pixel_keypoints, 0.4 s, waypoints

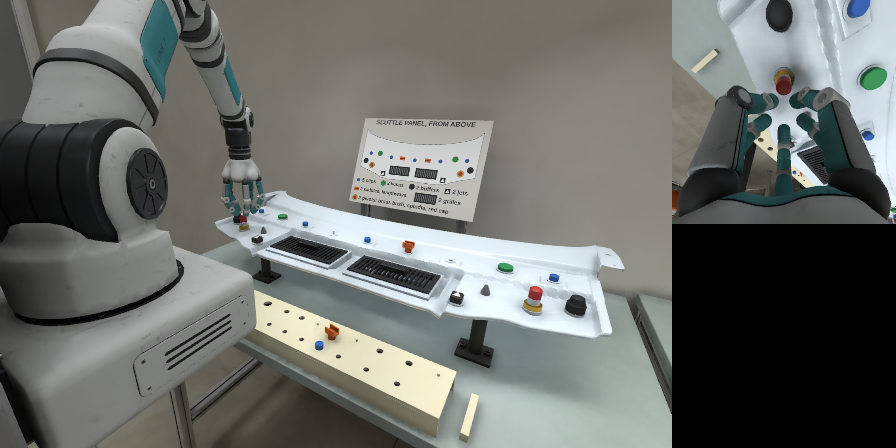R -270 -43 947, -3 94 35, 88 19 -44, 33, tips 0 -24 146, 23 -7 146, 15 20 147, -15 20 147, -24 -7 147. Base. Camera 485, 1 -95 -33

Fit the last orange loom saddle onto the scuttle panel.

R420433341411502336436504358t500501500i500500500m500500500r501500500l500500500 B500500500
